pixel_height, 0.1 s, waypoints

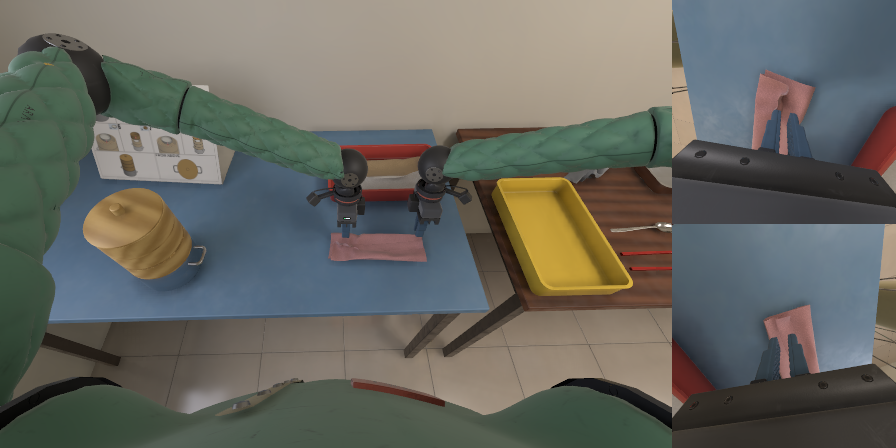R 228 687 453, -1 98 -20, -2 -20 -98, 13. L 25 685 448, -1 99 -15, 2 15 99, 11. Base. Head 0 55. Camera 752, 0 82 57, 100 0 0

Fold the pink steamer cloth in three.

R418229069506500499498 L346231070505500500501 B500499500 E504500
